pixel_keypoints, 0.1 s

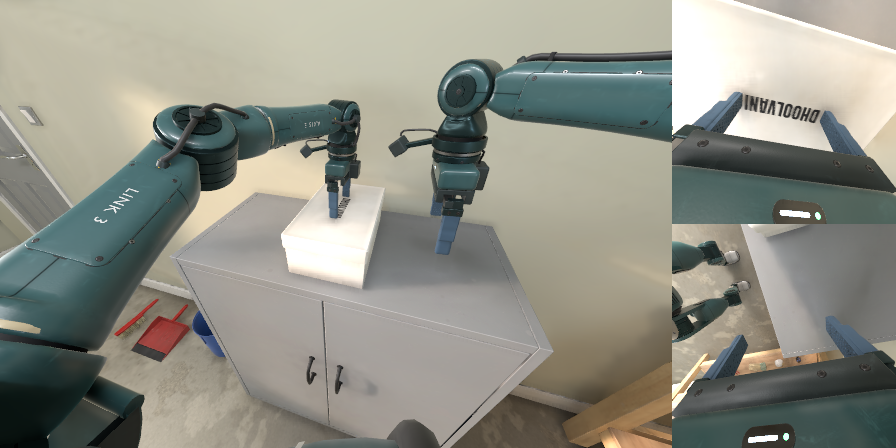R 184 3 397, 6 84 54, 28 -54 80, 110. L 12 -59 598, -1 83 56, 29 -54 79, 110. Camera 424, 0 -83 -56

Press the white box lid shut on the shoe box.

R617401502606535501599475501 L504408516509458514496492517
